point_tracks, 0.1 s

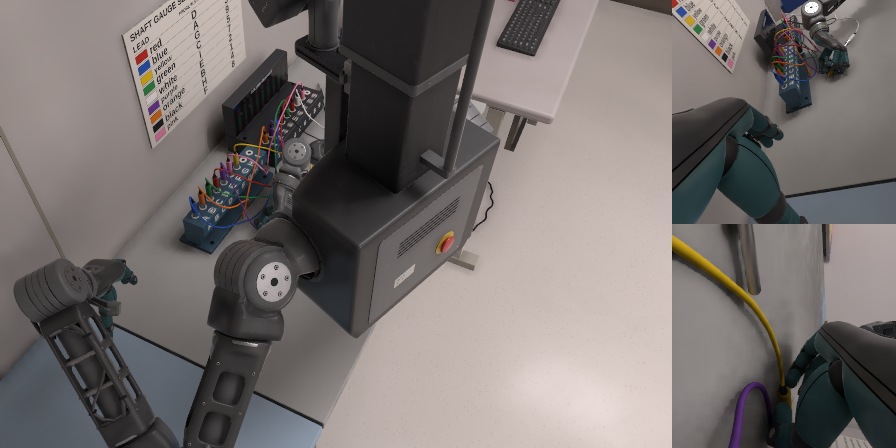R -186 35 1474, -73 64 23, 43 69 -58, 8, tips 17 30 106, 18 63 108, 6 43 74, -10 40 66. L -382 145 1074, -3 66 75, -10 75 -66, 96, tips 15 12 123, 21 -106 124, 4 -106 125, -13 -107 122. Base. Camera 1148, 3 -65 -76
0: (293.7, 205.5, 1.446)
1: (256.2, 233.6, 1.482)
2: (260.3, 241.8, 1.466)
3: (0.017, 0.030, 0.106)
4: (0.018, 0.063, 0.108)
5: (0.006, 0.043, 0.074)
6: (-0.010, 0.040, 0.066)
10: (100.5, 263.7, 0.983)
11: (106.8, 333.5, 1.035)
12: (128.8, 278.4, 1.112)
13: (0.015, 0.012, 0.123)
14: (0.021, -0.106, 0.124)
15: (0.004, -0.106, 0.125)
16: (-0.013, -0.107, 0.122)
base: (0.000, 0.000, 0.000)

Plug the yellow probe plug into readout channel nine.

0: (293.8, 205.7, 1.447)
1: (256.9, 234.8, 1.480)
2: (259.9, 240.9, 1.468)
3: (0.018, 0.035, 0.106)
4: (0.018, 0.058, 0.108)
5: (0.006, 0.044, 0.074)
6: (-0.010, 0.040, 0.067)
10: (100.6, 263.6, 0.983)
11: (106.9, 333.4, 1.036)
12: (128.9, 278.3, 1.112)
